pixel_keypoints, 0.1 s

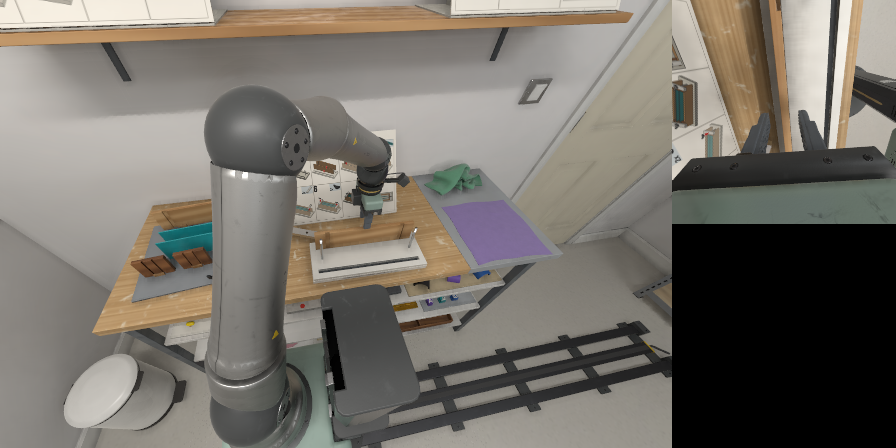R 88 -13 723, 0 67 74, 16 74 -66, 36. Base. Head -100 48. Camera 1526, 0 -67 -74

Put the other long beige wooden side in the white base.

R524431462519471467522491466 E500500
